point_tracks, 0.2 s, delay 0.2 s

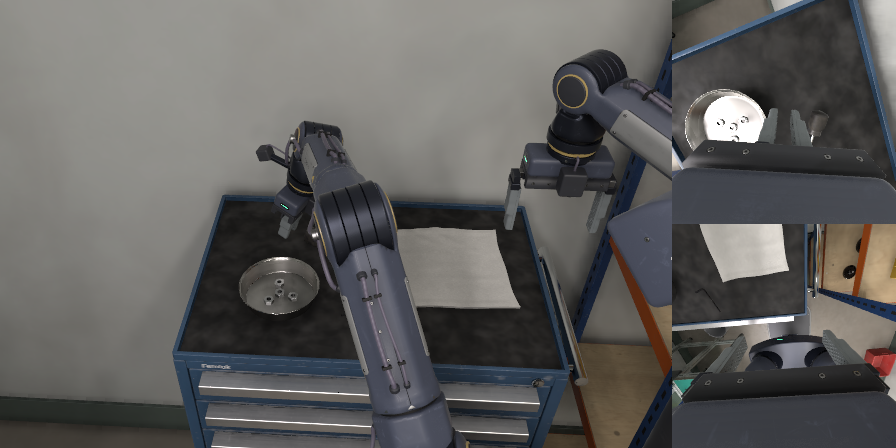R 315 -4 944, 0 77 63, 100 4 -4, 110. L -92 6 1248, -28 64 72, 49 -55 68, 18. Camera 891, 1 -77 -64
0: (569.1, 151.2, 0.868)
1: (505.1, 218.6, 0.946)
2: (594.9, 222.0, 0.941)
10: (302.3, 183.9, 1.161)
11: (292.8, 220.7, 1.261)
12: (282.1, 231.6, 1.235)

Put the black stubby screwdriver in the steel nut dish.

0: (569.3, 151.5, 0.867)
1: (505.2, 218.8, 0.946)
2: (595.0, 222.3, 0.941)
10: (306.1, 177.9, 1.187)
11: (308.1, 214.1, 1.294)
12: (287.7, 232.6, 1.249)
